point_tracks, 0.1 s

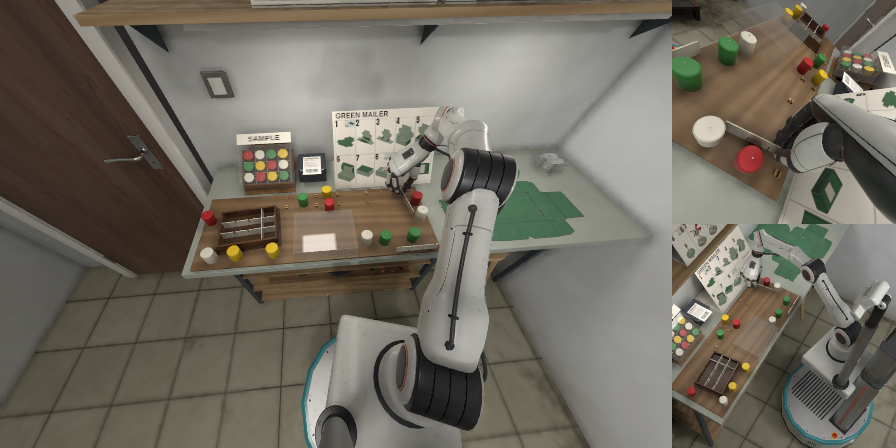R 269 -139 920, 15 57 81, -98 20 4, 0, tips 21 57 177, 34 74 178, 9 77 178, -14 57 86, -30 58 78. Camera 697, 0 -59 -81
0: (403.5, 166.5, 0.823)
1: (403.0, 188.5, 0.920)
2: (398.2, 189.5, 0.920)
3: (0.021, 0.057, 0.177)
4: (0.034, 0.074, 0.178)
5: (0.009, 0.077, 0.178)
6: (-0.014, 0.057, 0.086)
7: (-0.030, 0.058, 0.078)

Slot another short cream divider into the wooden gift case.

0: (404.3, 164.0, 0.814)
1: (403.7, 186.6, 0.911)
2: (398.7, 187.6, 0.912)
3: (0.023, 0.069, 0.172)
4: (0.032, 0.067, 0.175)
5: (0.008, 0.072, 0.175)
6: (-0.014, 0.058, 0.084)
7: (-0.030, 0.058, 0.076)
